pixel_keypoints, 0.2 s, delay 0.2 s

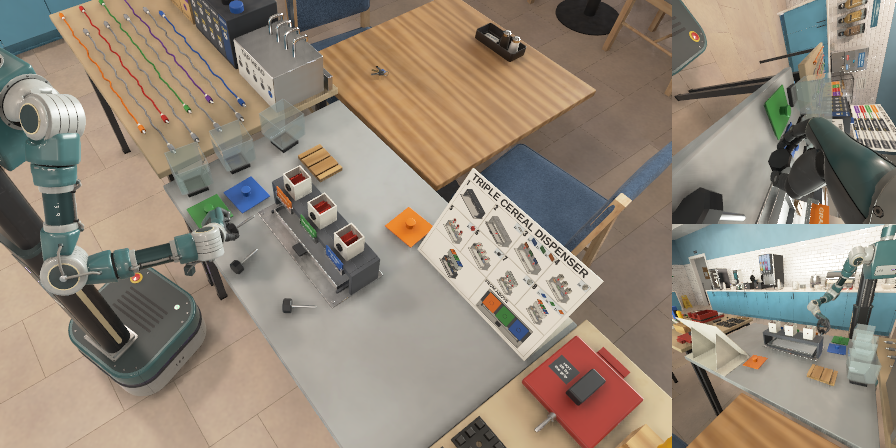R -303 19 1530, 47 12 88, -66 -61 44, 31, tips 15 25 124, 24 71 125, 7 71 125, -10 40 59, -21 40 54. Base. Camera 1320, 0 -58 -82

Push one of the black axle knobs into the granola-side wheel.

R369489487402504490395492486t504535485i498481495m498482494r500502497l500502497 B500500500
